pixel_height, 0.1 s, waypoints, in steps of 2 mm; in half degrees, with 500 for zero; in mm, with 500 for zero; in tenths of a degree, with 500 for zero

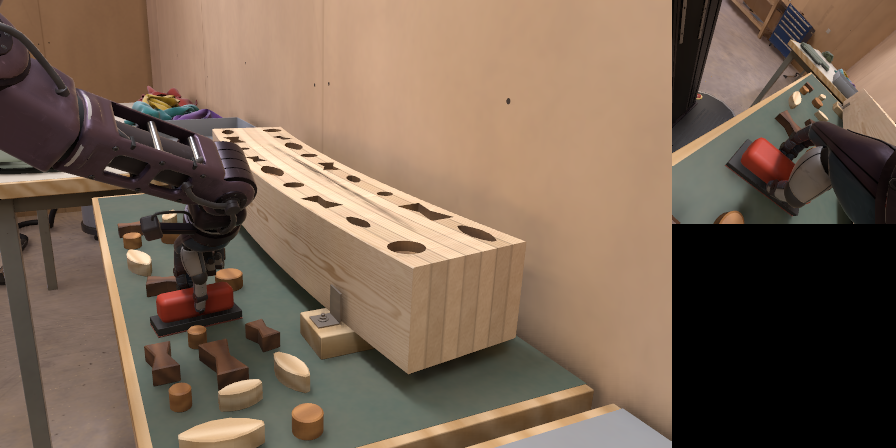R -176 332 713, 0 100 0, -47 1 88, 26, tips 12 21 104, 20 59 105, 6 59 104, -8 33 51, -18 33 46. Base. Camera 1126, 0 31 95, 100 -1 0

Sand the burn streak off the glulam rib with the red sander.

R194294399501500501485t505539481i497479493m498480492r500500499l500500500 B500500500
